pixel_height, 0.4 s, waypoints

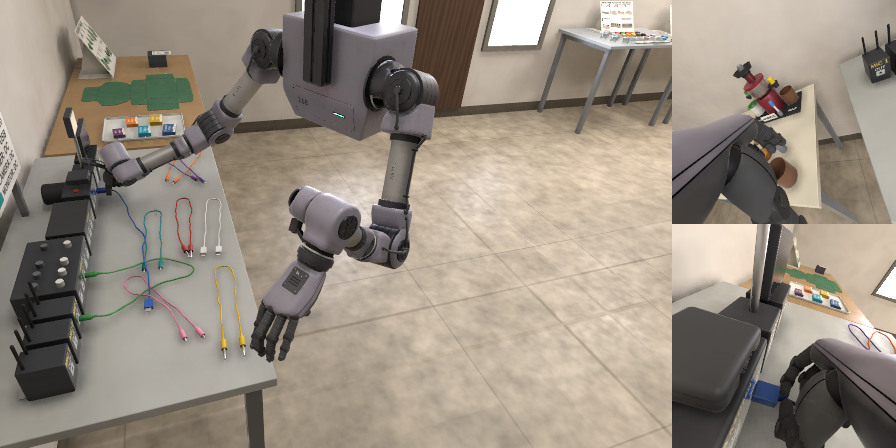R -728 871 1368, -30 95 -10, -18 5 98, 0, tips 14 38 107, 21 51 109, 5 43 66, -11 40 59, -27 38 53. L -55 636 577, 0 100 0, 66 0 75, 96, tips 15 12 123, 26 -106 124, 5 -106 125, -16 -106 122, -40 -102 103. Base. Camera 897, 4 57 82, 100 -6 0

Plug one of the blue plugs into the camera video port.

R105192029500499501501t504517491i499483487m500501497r500502497l500501499 L281327262500500500500t500500500i500500500m500500500l500500500 B500500500
